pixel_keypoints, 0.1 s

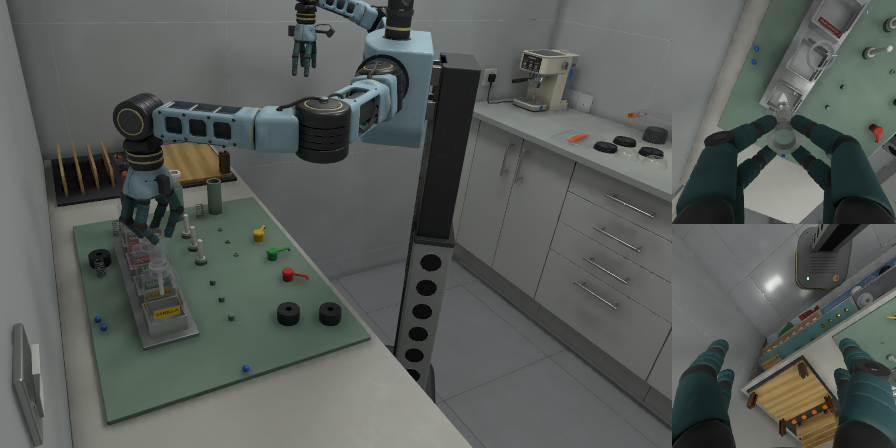R -100 -497 1627, -6 87 48, -14 47 -87, 112, tips 19 -66 131, 19 66 131, -19 66 131, -19 -66 131. L -341 14 960, -7 88 48, 53 -37 76, 13, tips 19 14 131, 19 -15 131, -19 -16 131, -19 16 131. Base. Camera 736, 6 -87 -48

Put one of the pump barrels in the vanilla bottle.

R469206500472260500464272500 L313427505324511499315518510t499493498i500512495m500512496r500487495 B500500500
